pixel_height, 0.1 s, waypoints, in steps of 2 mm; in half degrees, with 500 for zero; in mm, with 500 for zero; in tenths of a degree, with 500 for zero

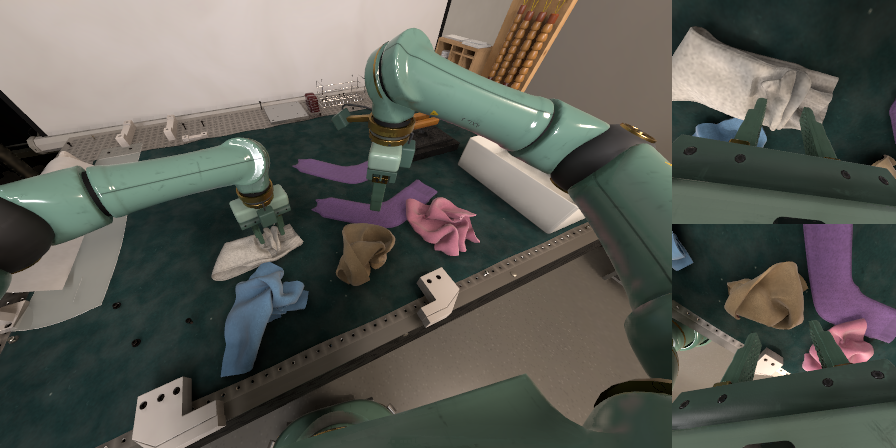R 85 305 340, 0 100 0, 24 0 97, 60. L -161 439 339, 0 100 0, 85 0 53, 42. Base. Camera 1290, 0 76 65, 100 0 0

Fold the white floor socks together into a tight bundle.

R376192492500499501500 L266229436500500500503 B500500500
